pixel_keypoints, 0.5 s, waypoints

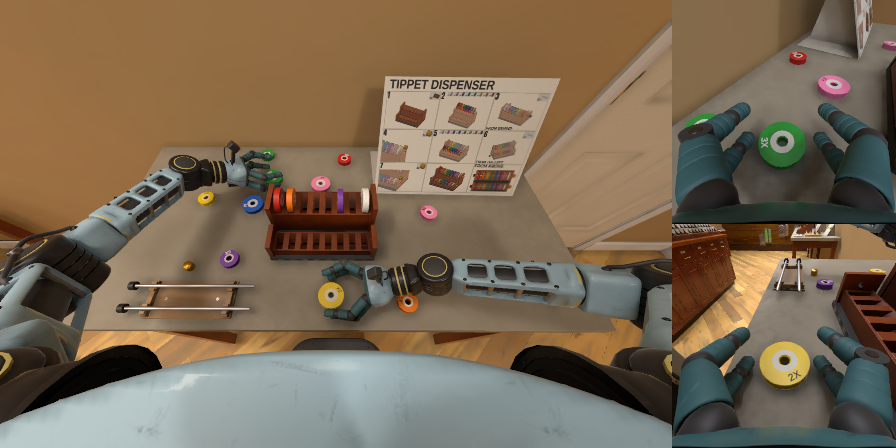R -10 155 500, -94 24 23, -9 -85 52, 69, tips 19 -43 131, 19 43 131, -19 42 131, -19 -43 131. L -197 -164 686, 80 -17 58, 49 74 -46, 70, tips 19 43 131, 19 -43 131, -19 -43 131, -19 43 131. Base. Head 0 58. Camera 539, 0 -53 -85

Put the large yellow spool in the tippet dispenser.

R548587500496635496493571503t500500500i500500500m500500500r500499500 L395424510442437507430407512t500500500i500500500m500500500r500501500 B500500500
